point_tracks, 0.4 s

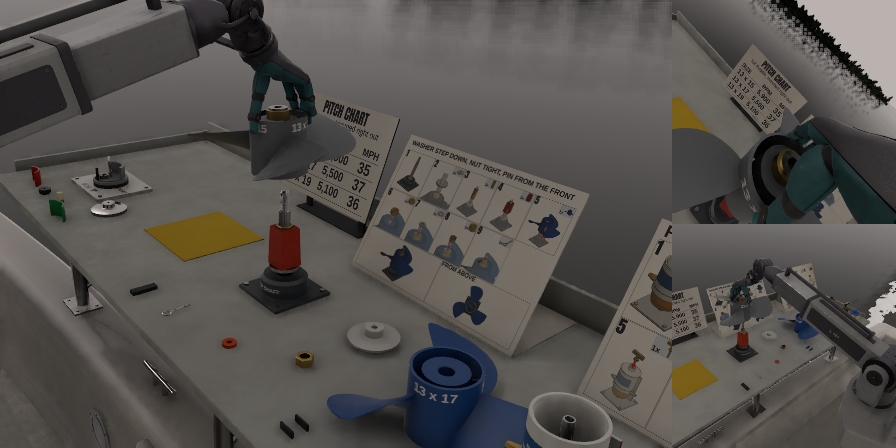R -103 -185 1219, -4 92 39, 64 -28 72, 93, tips 17 -9 123, 21 106 118, 3 101 123, -13 95 120, -28 93 103. Base. Camera 1470, 4 -92 -39
0: (277.5, 51.0, 1.172)
1: (254.4, 125.1, 1.178)
2: (298.6, 114.2, 1.259)
3: (0.017, -0.009, 0.123)
4: (0.021, 0.106, 0.118)
5: (0.003, 0.101, 0.123)
6: (-0.013, 0.095, 0.120)
7: (-0.028, 0.093, 0.103)
base: (0.000, 0.000, 0.000)

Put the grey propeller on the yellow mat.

0: (251.4, 45.1, 1.231)
1: (231.8, 115.2, 1.241)
2: (271.2, 106.3, 1.314)
3: (0.018, 0.052, 0.114)
4: (0.020, 0.067, 0.123)
5: (0.004, 0.078, 0.123)
6: (-0.012, 0.090, 0.121)
